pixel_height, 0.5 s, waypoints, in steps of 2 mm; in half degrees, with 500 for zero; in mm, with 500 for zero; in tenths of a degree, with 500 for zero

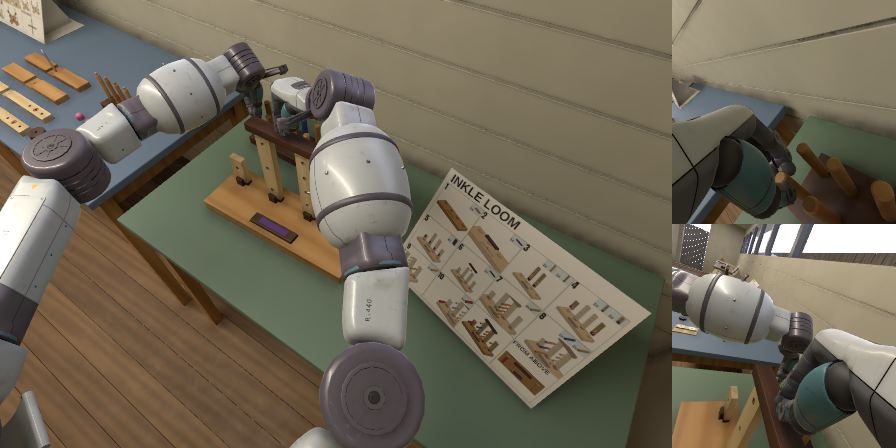R -133 552 661, -30 94 19, -41 -30 86, 0, tips 19 55 151, 25 66 156, 9 56 79. L -267 741 972, 1 100 0, 41 0 -91, 8, tips 22 -45 153, 34 -74 154, 10 -72 155. Base. Camera 1637, -2 81 59, 100 3 0

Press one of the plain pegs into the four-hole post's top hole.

R283133533499500499500t505523490i505470486m500500500 L250099474508503500492t501488496i499506498m500506497 B500500500
